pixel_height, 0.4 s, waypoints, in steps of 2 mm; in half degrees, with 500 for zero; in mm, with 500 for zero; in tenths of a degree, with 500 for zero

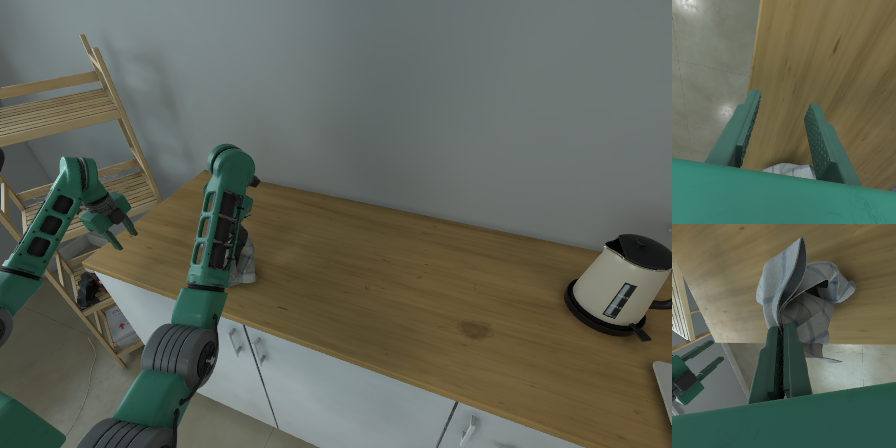R -312 577 720, -33 89 33, 84 44 -33, 4. L -633 665 751, 3 100 9, 35 -10 93, 48. Base. Camera 1655, -2 63 77, 100 3 0

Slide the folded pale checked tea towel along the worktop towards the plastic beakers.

R263261487490495504501 L126240495500500500500 B500500500
